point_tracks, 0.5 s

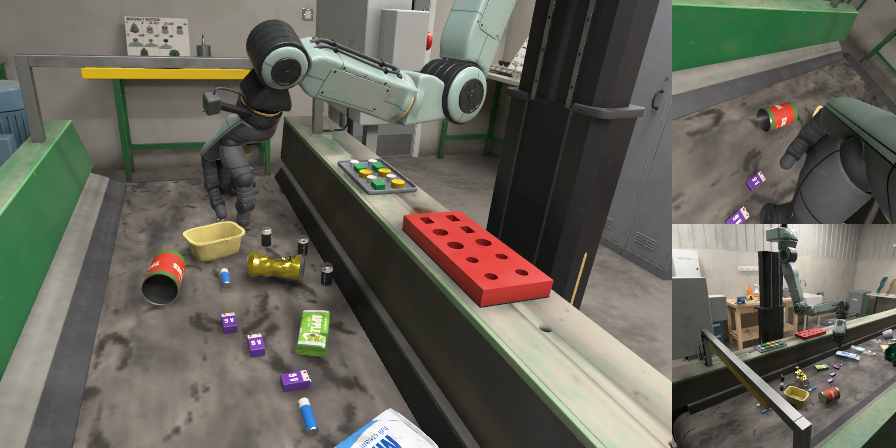R -167 -19 781, 3 96 27, -67 -18 72, 27, tips 19 24 148, 20 88 150, 8 52 90, -14 48 80. Base. Camera 590, 5 -91 -41
0: (223.7, 135.1, 0.749)
1: (238.3, 213.4, 0.764)
2: (223.0, 208.7, 0.798)
3: (0.019, 0.024, 0.148)
4: (0.020, 0.088, 0.150)
5: (0.008, 0.052, 0.090)
6: (-0.014, 0.048, 0.080)
base: (0.000, 0.000, 0.000)

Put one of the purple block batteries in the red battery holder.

0: (259.0, 171.9, 0.743)
1: (261.5, 251.0, 0.759)
2: (250.2, 241.1, 0.797)
4: (0.020, 0.088, 0.149)
